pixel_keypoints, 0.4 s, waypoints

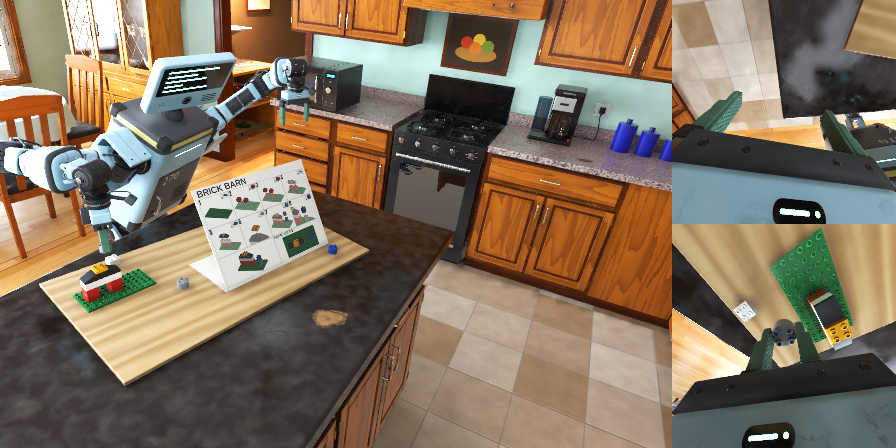R -643 57 1307, -7 88 47, 50 44 -75, 30. L -171 -427 1930, -7 88 47, -73 27 -63, 110. Base. Camera 831, 7 -88 -47

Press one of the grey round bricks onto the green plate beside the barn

R284463488289520479292524497 L459300500 B500500500
